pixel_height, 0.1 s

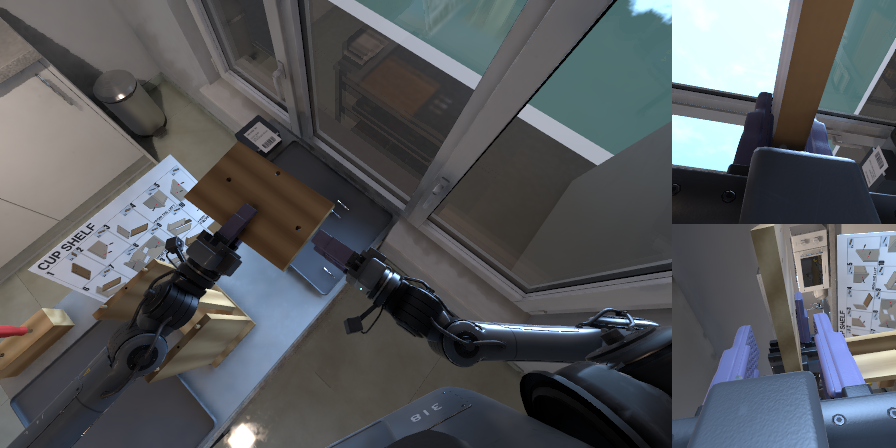R -27 524 144, -81 0 59, 0 100 0, 47. L -167 524 201, 59 0 81, 1 100 -1, 20. Base. Camera 945, 0 94 33, 100 0 0

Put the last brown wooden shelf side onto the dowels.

R326245421500500500500 L249213422501500500480 B500500500
